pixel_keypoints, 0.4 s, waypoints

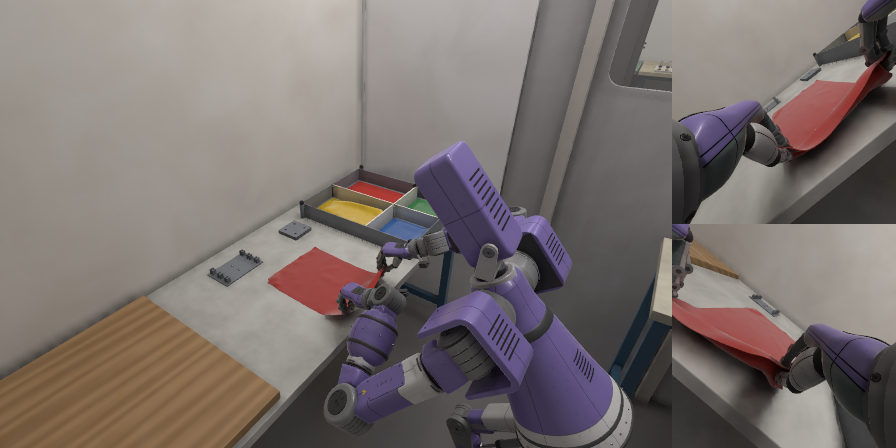R 165 159 1446, -30 73 62, -85 -49 17, 0, tips 16 43 123, 21 55 125, 4 50 125, -13 48 121. L 44 259 1292, -21 67 71, 64 65 -41, 0, tips 13 -41 125, 20 -50 125, 4 -51 126, -13 -47 121. Base. Camera 1760, -2 -85 -52

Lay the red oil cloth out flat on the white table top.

R560536500550574500545569500t502514494i499490496m501495497 L526594499519632498515625498t504478491i499514495m501508496r500500500 B500500500
